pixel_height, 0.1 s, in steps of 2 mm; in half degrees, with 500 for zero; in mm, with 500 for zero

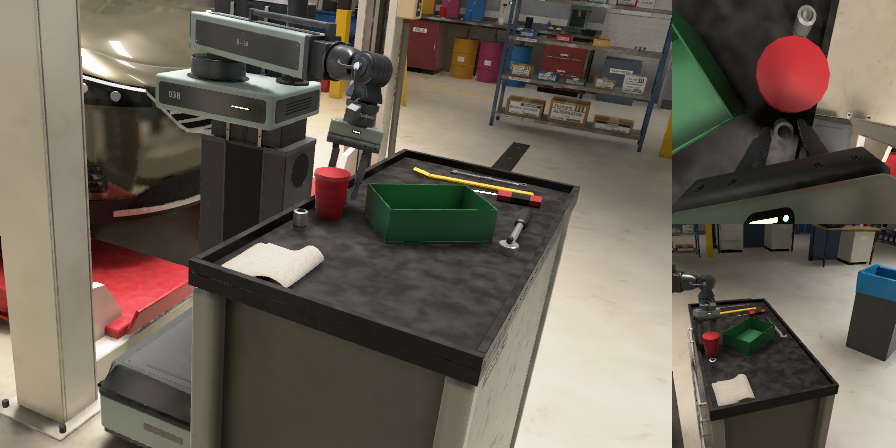R 52 434 1306, -15 98 -11, -99 -14 5, 46. Camera 1414, 3 36 93, 100 -9 0

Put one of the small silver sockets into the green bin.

R339191489507500490500
